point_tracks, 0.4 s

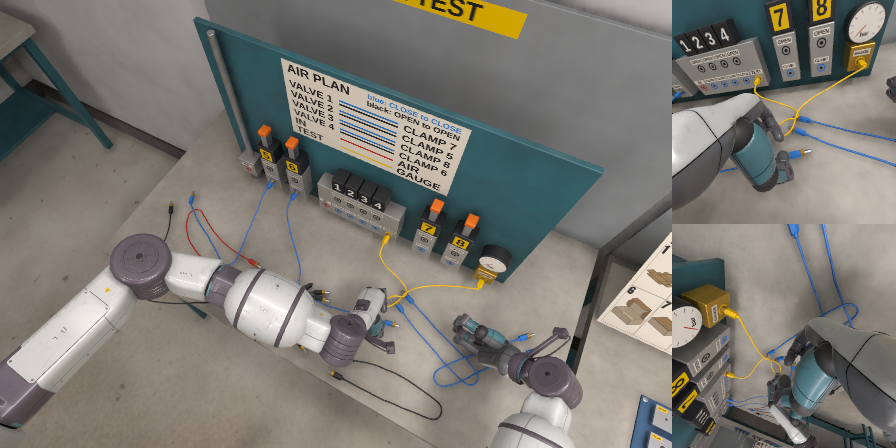R 283 231 1021, -75 -55 36, 7 48 87, 9, tips 24 37 133, 26 79 136, 9 55 93. L 122 248 1128, 33 47 82, -15 88 -45, 8, tips 24 -38 133, 26 -79 135, 9 -55 93. Base. Camera 1949, -3 -47 -88
0: (497.7, 352.6, 0.978)
1: (454.2, 317.8, 1.008)
2: (452.1, 321.2, 1.034)
3: (0.024, 0.037, 0.133)
4: (0.026, 0.079, 0.136)
5: (0.009, 0.055, 0.093)
10: (369.1, 302.6, 1.030)
11: (380.7, 322.2, 1.121)
12: (381.8, 311.7, 1.134)
13: (0.024, -0.038, 0.133)
14: (0.026, -0.079, 0.135)
15: (0.009, -0.055, 0.093)
base: (0.000, 0.000, 0.000)

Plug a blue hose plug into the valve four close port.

0: (497.9, 352.7, 0.978)
1: (454.4, 317.8, 1.009)
2: (452.2, 321.2, 1.034)
4: (0.026, 0.080, 0.135)
10: (374.0, 308.3, 1.049)
11: (385.5, 327.0, 1.141)
12: (386.5, 316.7, 1.153)
14: (0.026, -0.079, 0.136)
